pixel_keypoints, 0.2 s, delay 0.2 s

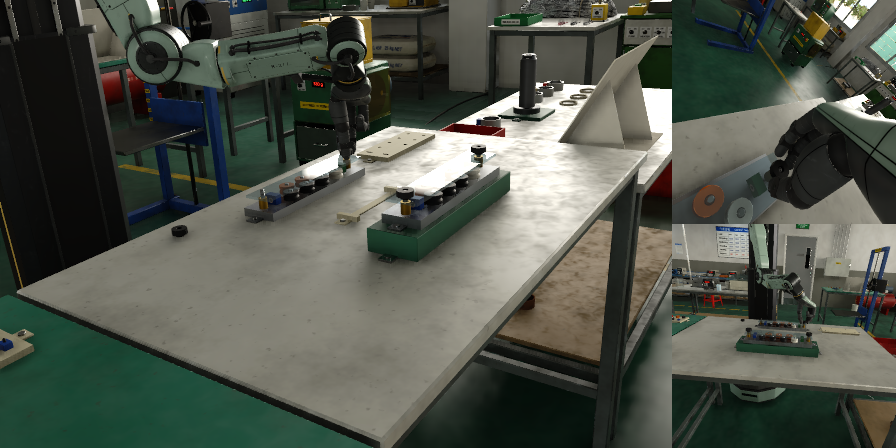R 21 -161 1413, 6 93 37, 6 -37 93, 25, tips 19 35 149, 31 83 150, 8 75 150, -13 48 80. Base. Camera 435, -6 -93 -37

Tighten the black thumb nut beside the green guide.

R505300500506386508512382492t502515497i499494499m499493497r500500494 B500500500
